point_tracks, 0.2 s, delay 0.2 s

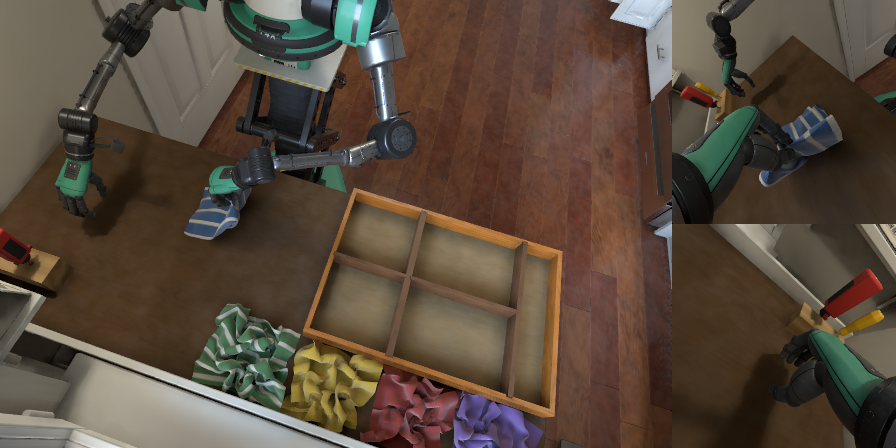R -629 -55 1068, -7 47 88, -29 83 -47, 45, tips 15 17 124, 21 77 126, 4 76 125, -12 77 122, -28 79 110. L -265 -76 1045, -7 46 88, 95 30 -8, 0, tips 17 -36 125, 22 -51 126, 7 -50 126, -12 -47 122, -28 -49 109. Base. Camera 1764, 7 -47 -88
0: (72.3, 175.6, 0.963)
1: (101.9, 192.2, 1.083)
2: (87.8, 212.1, 1.053)
3: (0.015, 0.017, 0.124)
4: (0.021, 0.077, 0.126)
5: (0.004, 0.076, 0.125)
6: (-0.012, 0.077, 0.122)
7: (-0.028, 0.079, 0.110)
10: (223.4, 165.7, 0.939)
11: (235.0, 194.4, 1.044)
12: (227.8, 192.1, 1.045)
13: (0.017, -0.036, 0.125)
14: (0.022, -0.051, 0.126)
15: (0.007, -0.050, 0.126)
16: (-0.012, -0.047, 0.122)
17: (-0.028, -0.049, 0.109)
base: (0.000, 0.000, 0.000)

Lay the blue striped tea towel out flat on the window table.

0: (72.4, 175.6, 0.963)
1: (101.9, 192.2, 1.083)
2: (87.8, 212.0, 1.053)
4: (0.021, 0.077, 0.125)
6: (-0.012, 0.077, 0.121)
7: (-0.027, 0.079, 0.110)
10: (240.2, 178.7, 0.967)
11: (249.9, 205.3, 1.072)
12: (242.8, 203.1, 1.074)
13: (0.019, -0.069, 0.109)
14: (0.019, -0.031, 0.116)
15: (0.005, -0.039, 0.121)
16: (-0.012, -0.046, 0.122)
